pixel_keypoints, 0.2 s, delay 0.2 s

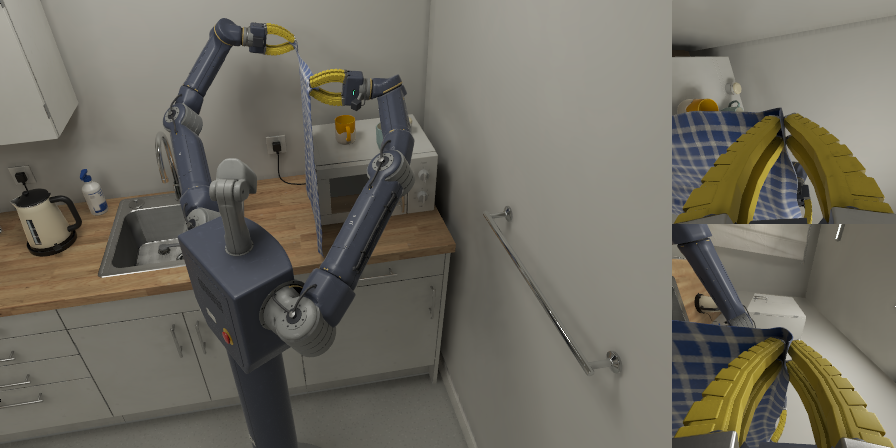R -77 -406 1538, -100 -4 -8, 8 -79 -61, 0. L -148 -640 1843, 98 4 21, 16 -80 -58, 1. Camera 2176, -5 -79 -61

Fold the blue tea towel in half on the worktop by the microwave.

R513296499473295497473289501 L423221500457226502457229499
